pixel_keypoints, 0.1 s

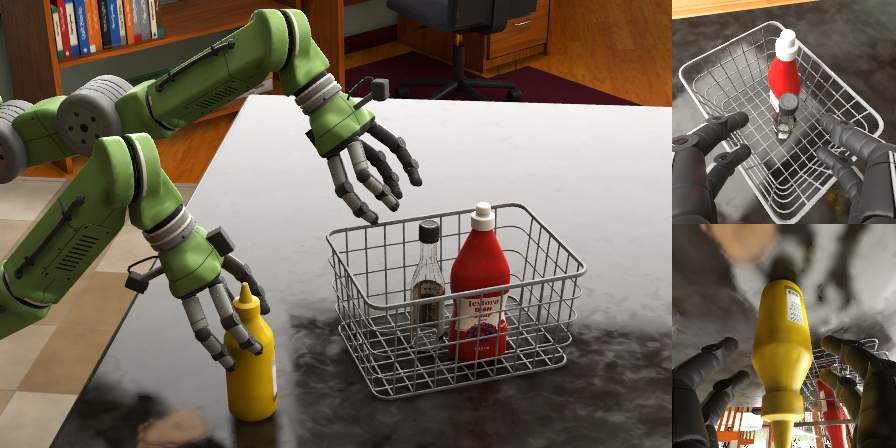R -112 132 1382, 51 77 37, 4 -46 89, 78, tips 19 -51 147, 18 43 147, -18 44 147, -18 -43 147. L 74 -38 1478, 59 80 9, -41 40 -82, 66, tips 18 41 147, 18 -41 146, -18 -41 147, -18 42 147. Camera 865, -2 -89 -46

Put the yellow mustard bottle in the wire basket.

R355547500405685506412632494t500509500i500488500m500488500r500512500 L471313511510441511536404512t500500500i500500500m500500500
